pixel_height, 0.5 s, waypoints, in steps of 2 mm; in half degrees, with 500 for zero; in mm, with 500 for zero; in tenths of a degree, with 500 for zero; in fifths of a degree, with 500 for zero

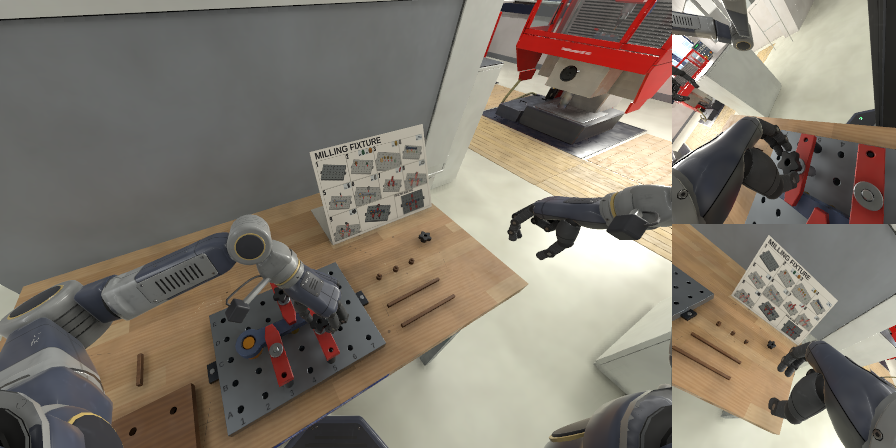R 396 388 321, 0 100 0, -44 0 90, 41, tips 15 19 124, 24 74 125, 7 75 126, -10 40 66, -21 39 60. L -32 507 211, 2 100 0, -95 2 30, 31, tips 17 -22 124, 24 -67 125, 6 -69 125, -10 -43 56, -22 -42 51. Base. Head 0 46. Camera 1481, 0 72 70, 100 0 0

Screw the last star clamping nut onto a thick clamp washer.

R528243546500500500501t500500500i500500500m500500500r500500500l500500500 L318310513500500500520t498508500i499487501m500489500r500503509l501503509 B500500500
